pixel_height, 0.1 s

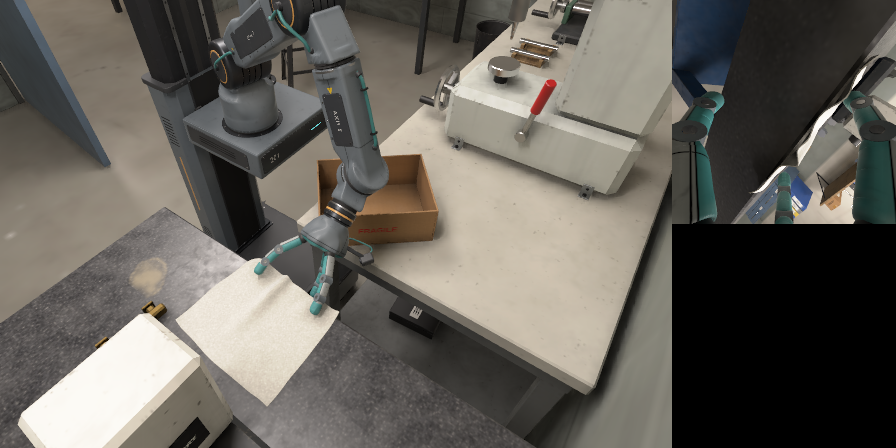R -96 686 469, -52 57 -64, -36 -82 -45, 142, tips 0 -80 146, 70 40 147, -69 40 147. Camera 771, -2 73 68, 100 3 0

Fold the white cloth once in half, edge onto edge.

R296289082500500500499t500500500i500500500m500500500
